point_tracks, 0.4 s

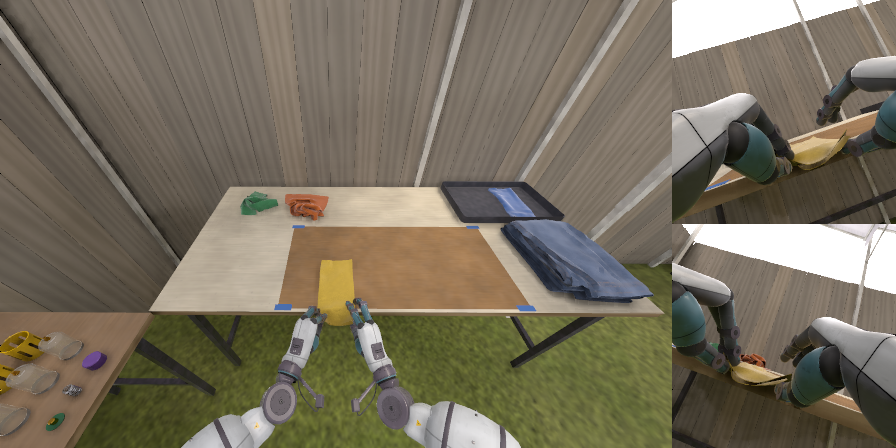R 55 321 753, -36 -15 92, 0 -99 -16, 42, tips 21 49 153, 32 110 158, 5 113 156. L -49 317 751, 34 -6 94, 0 100 7, 0, tips 18 -48 153, 30 -62 155, 6 -64 154. Base. Head 0 42. Camera 1551, 0 -74 -67
0: (369.1, 341.2, 0.642)
1: (351.3, 327.1, 0.758)
2: (351.5, 310.1, 0.748)
3: (0.021, 0.049, 0.153)
4: (0.032, 0.110, 0.158)
5: (0.005, 0.113, 0.156)
10: (303.4, 336.8, 0.639)
11: (320.3, 320.3, 0.752)
12: (320.3, 314.5, 0.750)
13: (0.018, -0.048, 0.153)
14: (0.030, -0.062, 0.155)
15: (0.006, -0.064, 0.154)
base: (0.000, 0.000, 0.000)
head: (-0.001, 0.732)

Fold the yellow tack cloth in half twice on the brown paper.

0: (369.1, 341.2, 0.642)
1: (351.3, 324.6, 0.756)
2: (351.4, 312.7, 0.749)
3: (0.022, 0.049, 0.153)
4: (0.031, 0.087, 0.157)
5: (0.004, 0.095, 0.156)
13: (0.024, -0.075, 0.143)
14: (0.029, -0.044, 0.147)
15: (0.007, -0.057, 0.151)
head: (-0.001, 0.731)
